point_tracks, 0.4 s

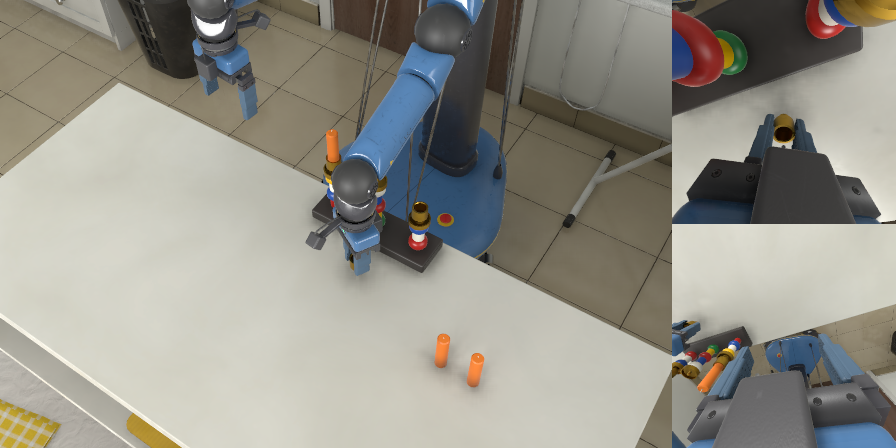R -195 -231 1419, 4 62 78, -74 -50 44, 94. L 40 69 1455, 4 63 78, 44 69 -58, 29. Camera 1217, -4 -62 -78
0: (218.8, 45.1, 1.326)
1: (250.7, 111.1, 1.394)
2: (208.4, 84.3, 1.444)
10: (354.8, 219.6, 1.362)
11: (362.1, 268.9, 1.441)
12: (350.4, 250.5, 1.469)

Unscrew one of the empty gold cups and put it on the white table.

0: (218.8, 45.1, 1.326)
1: (250.7, 111.0, 1.394)
2: (208.4, 84.3, 1.445)
10: (355.0, 220.6, 1.362)
11: (361.3, 268.4, 1.444)
12: (351.5, 252.8, 1.467)
